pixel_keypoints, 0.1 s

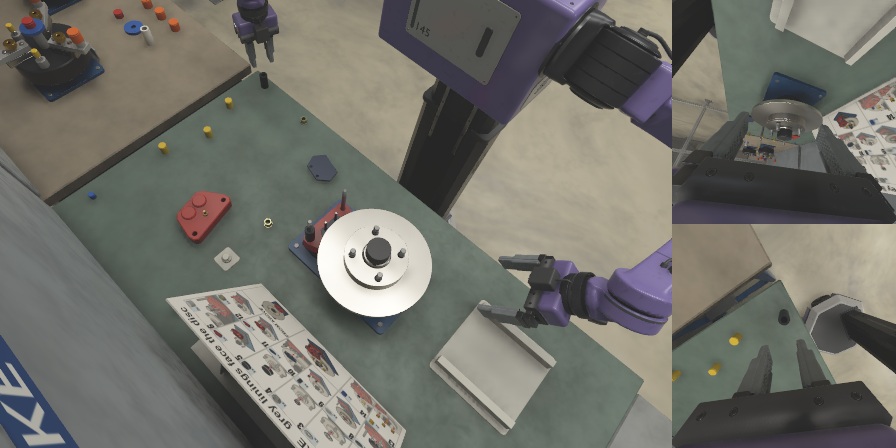R -191 -424 1049, -3 47 88, 90 -38 23, 36. L 287 111 728, -59 3 81, -51 76 -40, 94. Base. Camera 888, 5 -44 -90

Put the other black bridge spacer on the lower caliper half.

R419189520415255519435246519 L730602500 B500500500
